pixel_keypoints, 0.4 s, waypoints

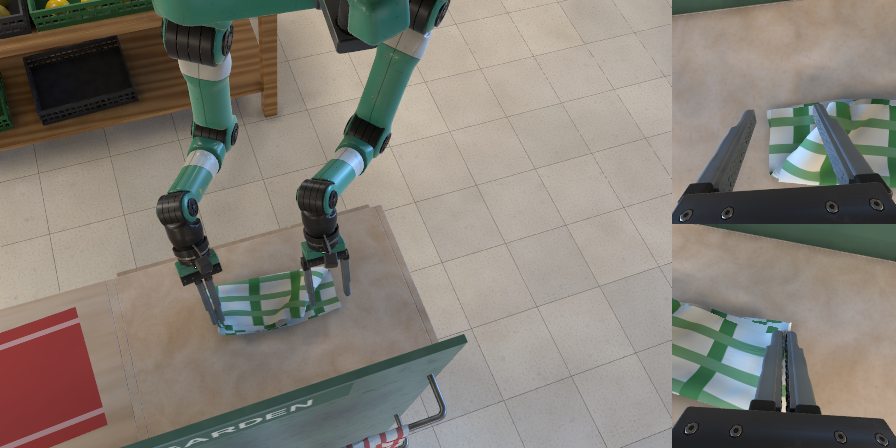R -242 189 1335, 24 89 39, -90 35 -25, 3. L -13 147 1371, 9 81 57, -94 25 -21, 64. Base. Camera 2488, 8 -45 -89

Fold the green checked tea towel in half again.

R349480502373559492366564493 L487536500 B500500500
